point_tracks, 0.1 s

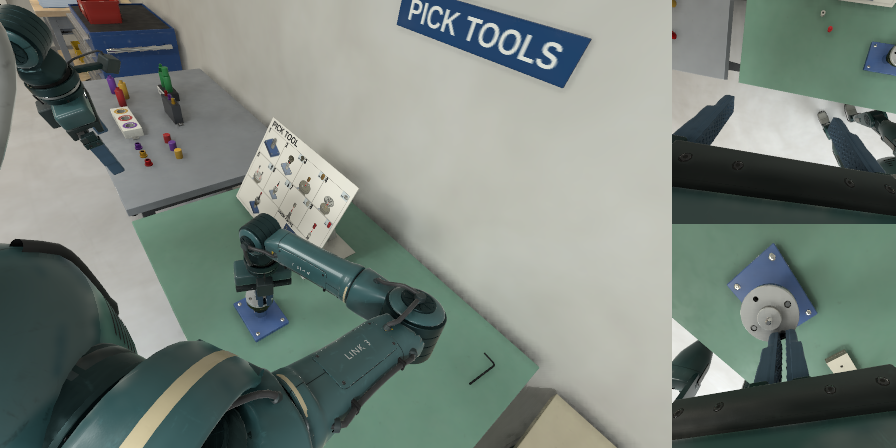R -160 170 741, -11 73 67, 96 -10 27, 7. L -435 -147 627, -2 51 86, 54 73 -42, 110. Base. Camera 747, 11 -73 -68
0: (261.6, 264.4, 0.660)
1: (257.4, 299.8, 0.738)
2: (269.6, 297.9, 0.745)
10: (62.5, 91.9, 0.524)
11: (115.2, 168.1, 0.600)
12: (97.8, 124.8, 0.655)
base: (0.000, 0.000, 0.000)

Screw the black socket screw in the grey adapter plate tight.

0: (260.9, 264.6, 0.660)
1: (258.3, 298.6, 0.740)
2: (267.3, 299.3, 0.742)
10: (62.6, 92.1, 0.524)
11: (115.2, 168.2, 0.601)
12: (97.8, 124.9, 0.655)
